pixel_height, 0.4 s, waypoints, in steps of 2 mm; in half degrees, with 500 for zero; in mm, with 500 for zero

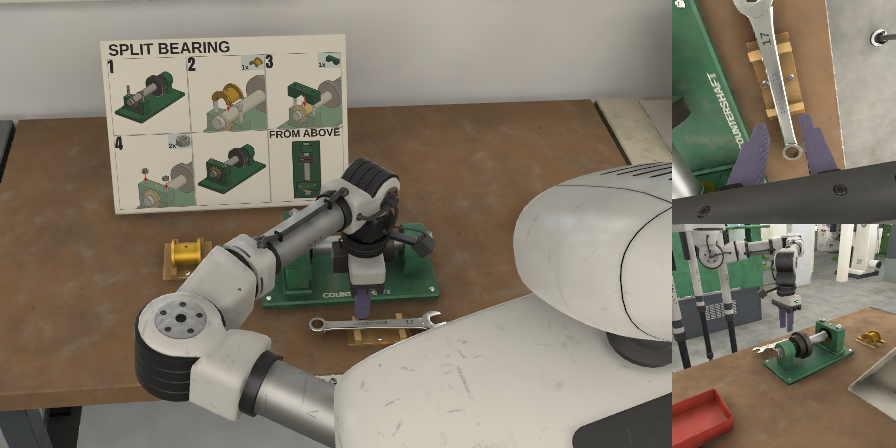R 65 951 851, 0 100 0, 9 0 -100, 31. Camera 1908, 2 68 73, 100 -3 0

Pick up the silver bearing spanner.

R374315461501501500500
